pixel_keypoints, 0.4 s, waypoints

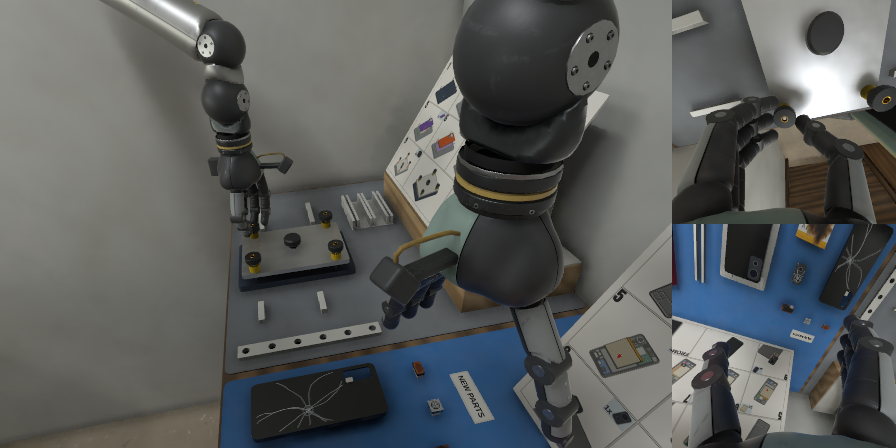R 112 107 332, 5 85 52, -57 -41 71, 126, tips 0 -75 145, 23 74 147, 0 74 147, -23 74 147. L -165 -4 771, 6 85 52, -12 53 -84, 25, tips 0 23 145, 23 -15 145, 0 -20 147, -23 -13 145. Base. Camera 464, -5 -85 -53

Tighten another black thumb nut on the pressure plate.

R656510499t500500500i500500500m500500500r500500500 L403405495408504487418480503t500507500i500489501m500493500r500487501 B500500500
